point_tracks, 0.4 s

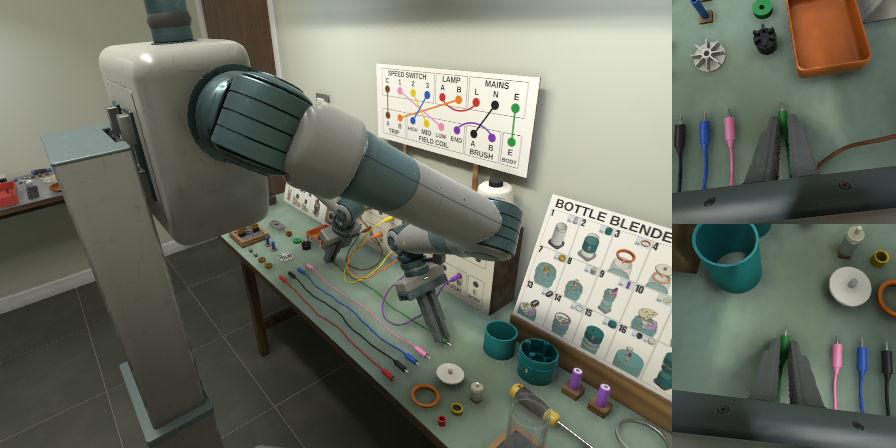R 262 278 1078, 35 94 1, -82 31 -48, 12. L -22 112 1445, -23 60 77, 81 -31 49, 11. Camera 1592, -7 -89 -45
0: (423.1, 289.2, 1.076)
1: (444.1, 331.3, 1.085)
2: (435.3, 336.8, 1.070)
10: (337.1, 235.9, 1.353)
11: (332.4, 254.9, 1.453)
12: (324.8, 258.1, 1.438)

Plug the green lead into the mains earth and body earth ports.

0: (421.9, 284.9, 1.068)
1: (442.0, 327.6, 1.077)
2: (436.5, 331.4, 1.067)
10: (336.0, 228.4, 1.338)
11: (330.9, 248.6, 1.435)
12: (325.8, 250.7, 1.426)
